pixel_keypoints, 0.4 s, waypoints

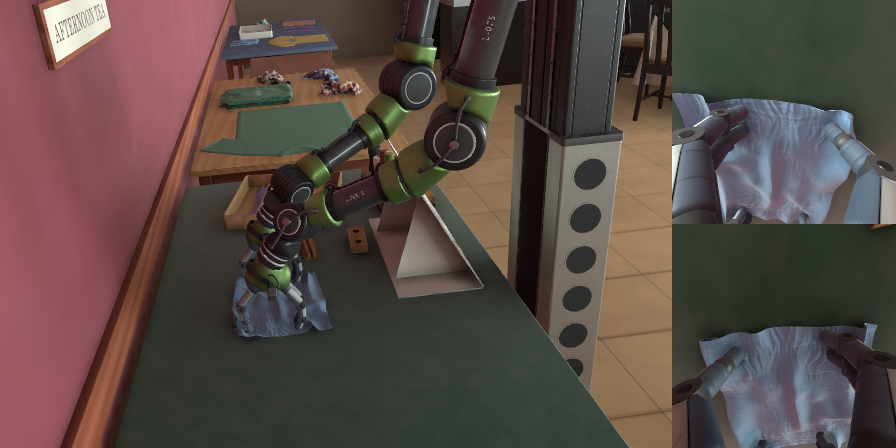R -147 127 1466, 9 90 43, 99 -12 6, 87, tips 0 -53 144, 12 46 146, -12 55 145. L -126 204 1296, 8 90 43, -99 12 -7, 84, tips 0 54 144, 12 -47 147, -12 -46 147. Base. Camera 743, -7 -90 -42

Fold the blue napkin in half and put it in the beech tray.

R431511501425582502449577500t500528499i500479499m500474500 L432573499419652500459644499t500493501i500501500m500500500 B500500500
